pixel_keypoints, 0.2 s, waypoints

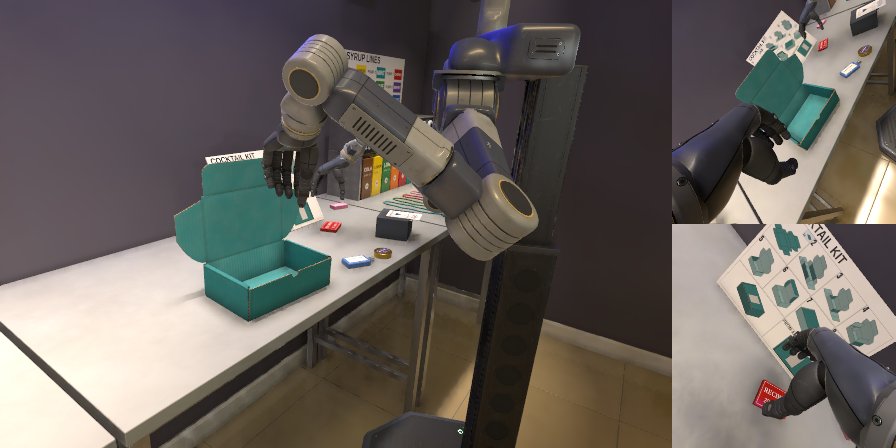R -28 -99 1415, -7 95 31, -97 -13 19, 85, tips 15 -3 124, 21 97 125, 4 97 125, -12 97 122, -28 97 106. L -64 -50 717, -7 92 39, 33 39 -86, 29, tips 15 -25 124, 21 -69 126, 4 -69 125, -12 -70 121, -27 -72 109. Base. Camera 1368, 4 -95 -31

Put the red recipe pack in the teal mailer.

R494414521505467521479463519t500500500i500499500m500499500r500500500l500500500 L465348501465462497458447504t500500500i500500500m500501500r500500500l500499500
